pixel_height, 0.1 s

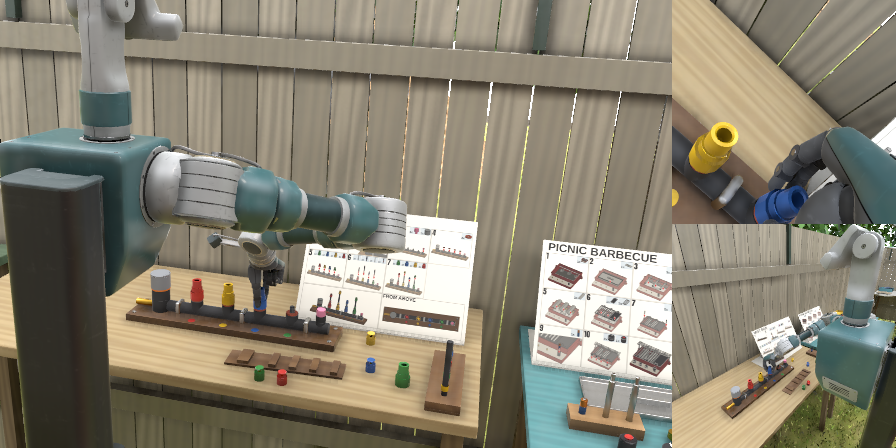R -148 659 1467, 0 100 1, 8 -1 100, 23, tips 15 26 124, 24 63 125, 6 65 125, -10 43 56, -22 42 51. Base. Camera 745, 2 30 95, 100 -5 0

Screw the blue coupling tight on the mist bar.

R258297086499520500485t503524492i498489496m500486494r500500500l501500500 B500500500
